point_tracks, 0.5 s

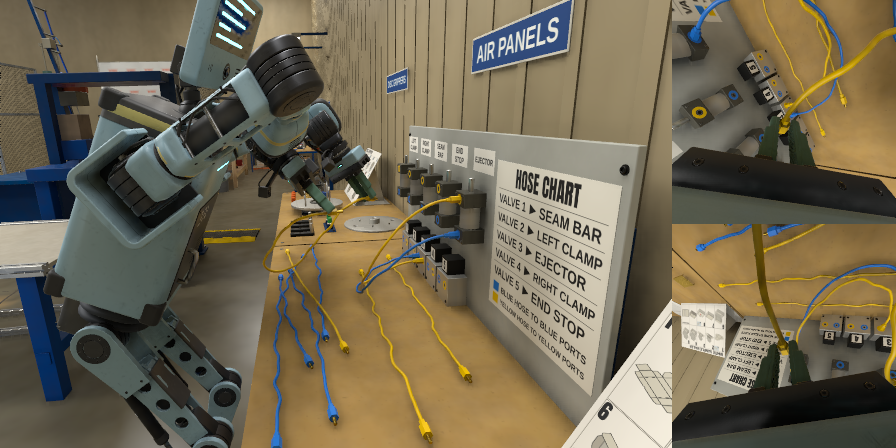R -16 -35 914, 68 72 -15, 4 16 99, 14. L 84 -76 1084, 58 79 21, -66 31 69, 14. Base. Camera 466, -3 -97 -26
0: (292.0, 168.9, 0.932)
1: (327.3, 205.4, 0.898)
2: (328.2, 208.5, 0.931)
10: (340.4, 156.6, 1.059)
11: (362.4, 196.3, 1.096)
12: (371.7, 191.7, 1.072)
base: (0.000, 0.000, 0.000)

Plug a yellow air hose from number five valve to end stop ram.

0: (322.8, 203.4, 0.985)
1: (358.4, 238.9, 0.964)
2: (357.4, 240.3, 0.984)
10: (348.4, 150.7, 1.049)
11: (377.2, 188.3, 1.053)
12: (381.3, 184.5, 1.036)
